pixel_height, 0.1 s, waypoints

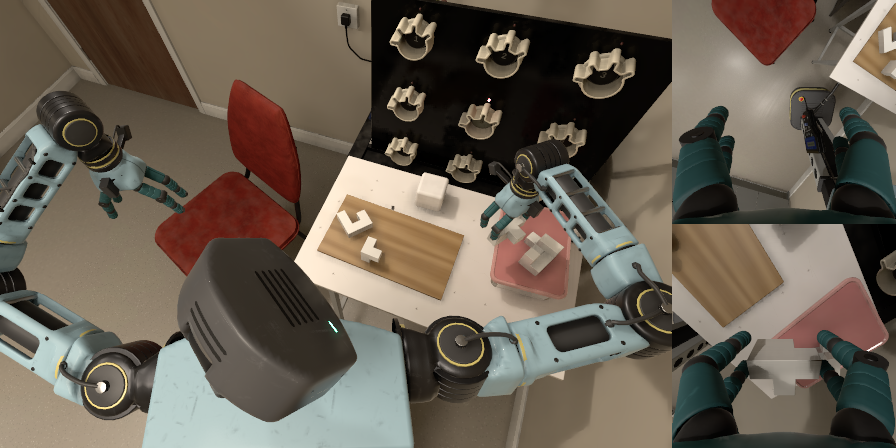R 326 813 452, -1 100 1, 86 0 51, 68, tips 19 -42 131, 19 42 131, -19 45 131, -19 -44 131. L -419 609 409, 0 100 0, 100 0 4, 112, tips 19 66 131, 19 -66 131, -19 -66 131, -19 66 131. Base. Camera 1020, -7 87 49, 100 8 0

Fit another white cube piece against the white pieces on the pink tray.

R528224170500482499501t500500500i500500500m500477498r500522498 L146202411 B500500500
